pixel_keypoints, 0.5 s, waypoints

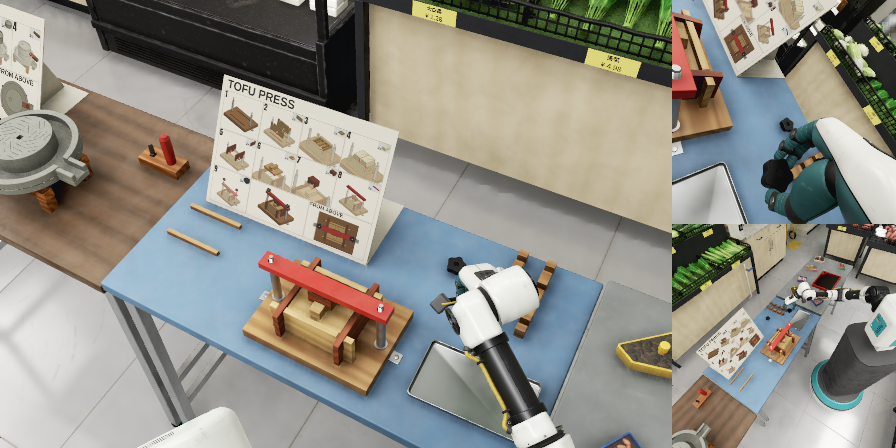R 243 154 1287, 5 64 76, -14 -75 64, 32, tips 15 22 124, 24 70 126, 6 69 125, -10 41 57, -22 41 52. Base. Camera 1228, -4 -65 -76

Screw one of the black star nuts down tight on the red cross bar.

R583546475588618482573599471t503526492i498486496m500489496r499502498l500501499 B500500500
